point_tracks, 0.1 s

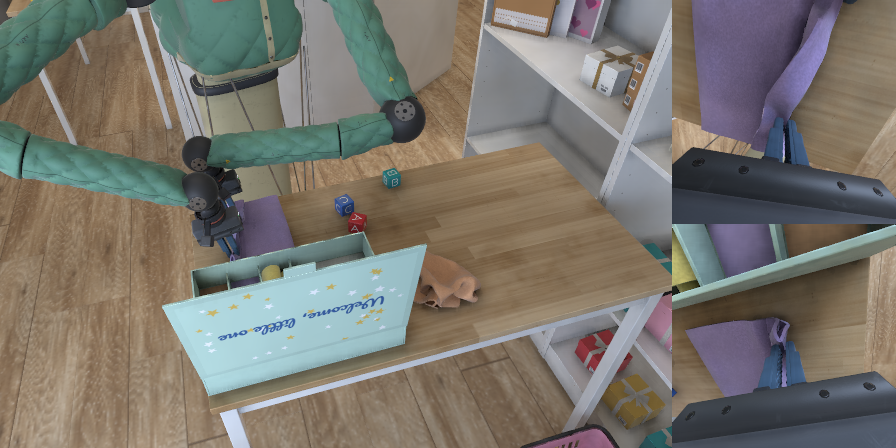R -260 68 1321, 23 67 70, -94 35 -4, 7. L -282 -30 1427, 23 67 70, -94 35 -3, 5. Base. Camera 962, -4 -73 -68
0: (212.8, 217.7, 1.236)
1: (236.5, 248.3, 1.321)
2: (226.2, 252.2, 1.320)
10: (213.7, 179.8, 1.342)
11: (226.6, 213.7, 1.426)
12: (235.3, 210.5, 1.427)
base: (0.000, 0.000, 0.000)

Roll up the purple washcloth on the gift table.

0: (218.4, 214.6, 1.235)
1: (237.4, 247.4, 1.321)
2: (226.8, 250.5, 1.318)
10: (219.0, 176.5, 1.339)
11: (227.2, 211.8, 1.421)
12: (236.2, 209.2, 1.424)
base: (0.000, 0.000, 0.001)
